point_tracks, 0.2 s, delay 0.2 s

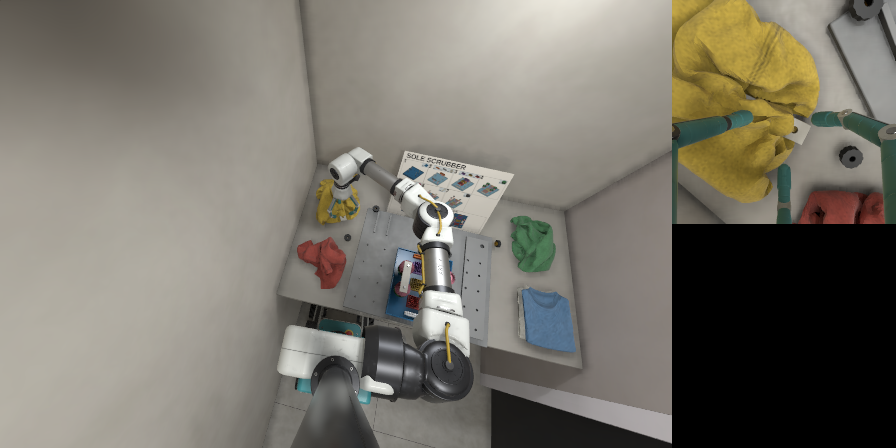R 26 -59 1189, 2 46 89, 21 87 -45, 70, tips 0 -44 200, 34 20 199, -34 20 200. Base. Camera 1901, 0 -40 -92
0: (340.9, 194.7, 1.082)
1: (338.6, 201.3, 1.209)
2: (343.0, 218.3, 1.168)
3: (0.000, -0.044, 0.200)
4: (0.034, 0.020, 0.199)
5: (-0.034, 0.020, 0.200)
base: (0.000, 0.000, 0.000)

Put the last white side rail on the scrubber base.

0: (341.0, 196.3, 1.098)
1: (338.2, 201.2, 1.225)
2: (343.0, 218.5, 1.189)
3: (0.000, -0.045, 0.200)
4: (0.035, 0.020, 0.200)
